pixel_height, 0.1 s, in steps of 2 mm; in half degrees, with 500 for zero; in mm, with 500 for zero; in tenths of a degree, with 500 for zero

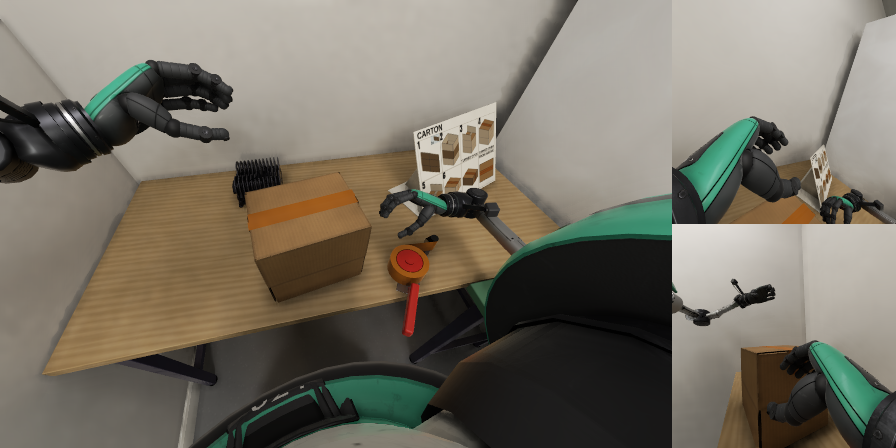R 150 429 365, -76 45 -48, -64 -65 41, 52, tips 15 13 125, 21 80 125, 4 80 125, -12 81 122, -27 83 109. L -162 146 328, 89 39 25, 5 46 -89, 52, tips 15 -14 124, 21 -80 125, 4 -81 125, -12 -81 122, -28 -83 109. Base. Camera 1409, 1 76 64, 100 -1 0

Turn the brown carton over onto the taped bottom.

R389217492495504507499t500500500i501500500m500500500r500500500l500500500 L215140613500493487501t500500500i500500500m500500500r500500500l500500500 B500500500
